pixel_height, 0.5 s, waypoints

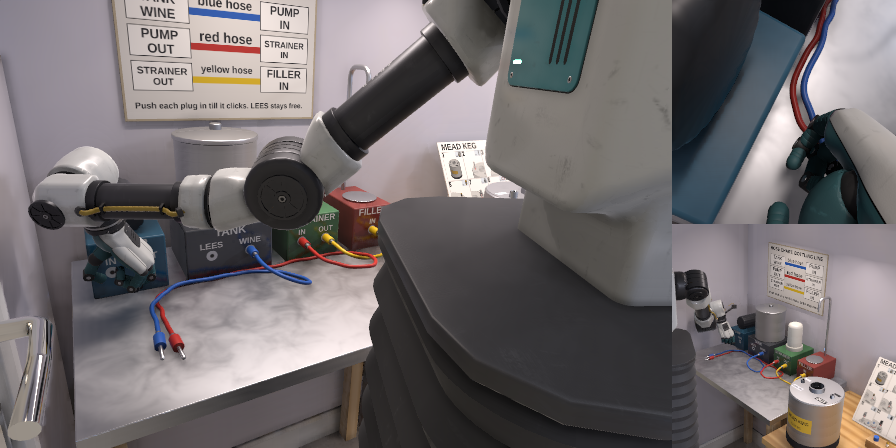R -366 393 666, -47 88 -1, 79 42 44, 17, tips 16 24 107, 17 70 107, 7 43 74, -10 40 66, -22 39 60. Base. Camera 433, 2 35 93, 100 -6 0

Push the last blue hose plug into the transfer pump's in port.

R111275075502476497532t500478517i498520518m500500500r500501499l500500500 B500500500
